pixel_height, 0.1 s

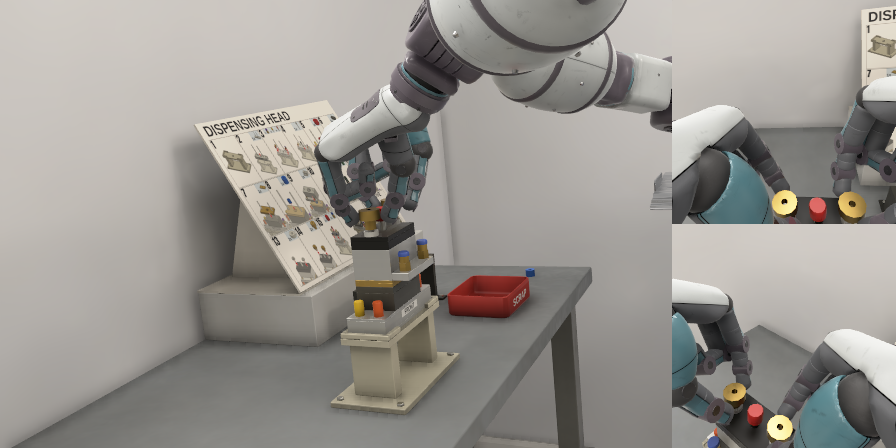R 51 170 1055, -3 92 -40, -99 1 11, 13, tips 22 35 153, 23 80 155, 9 56 79. L 21 171 986, 4 92 40, 99 1 -11, 12, tips 21 -36 153, 23 -82 155, 9 -55 82. Camera 404, -2 18 98, 99 11 0

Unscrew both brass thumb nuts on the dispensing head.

R390198232501529500506t500497500i499505500m500499506 L367210232501530499505t500503500i499497500m500500500
